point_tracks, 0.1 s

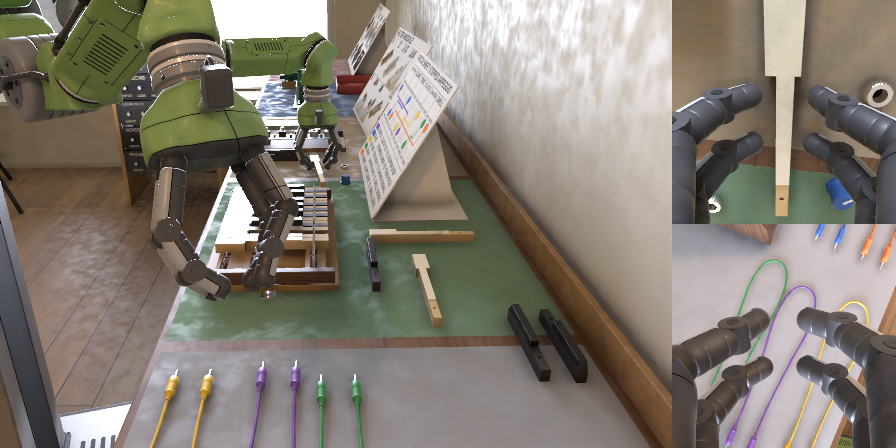R -77 40 452, 24 97 -8, -90 19 -40, 17, tips 19 -16 147, 18 16 146, -18 16 146, -18 -16 147. L -44 -150 1423, 0 91 42, 99 -6 13, 27, tips 18 21 147, 18 -22 147, -18 -22 146, -18 22 147. Base. Camera 486, 0 -91 -42
0: (200.3, 125.0, 0.461)
1: (257.5, 270.1, 0.459)
2: (210.9, 280.8, 0.445)
3: (0.019, -0.016, 0.147)
4: (0.018, 0.016, 0.146)
5: (-0.018, 0.016, 0.146)
6: (-0.018, -0.016, 0.147)
10: (316.0, 111.4, 1.373)
11: (326.4, 160.3, 1.426)
12: (306.9, 161.2, 1.420)
13: (0.018, 0.021, 0.147)
14: (0.018, -0.022, 0.147)
15: (-0.018, -0.022, 0.146)
16: (-0.018, 0.022, 0.147)
base: (0.000, 0.000, 0.000)

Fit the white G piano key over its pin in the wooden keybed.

0: (200.0, 125.0, 0.461)
1: (257.4, 270.2, 0.459)
2: (210.5, 281.0, 0.445)
3: (0.019, -0.017, 0.147)
4: (0.018, 0.016, 0.147)
6: (-0.018, -0.016, 0.146)
10: (315.9, 114.1, 1.376)
11: (326.5, 162.8, 1.429)
12: (307.0, 163.7, 1.423)
13: (0.018, 0.022, 0.147)
14: (0.018, -0.021, 0.147)
16: (-0.018, 0.021, 0.147)
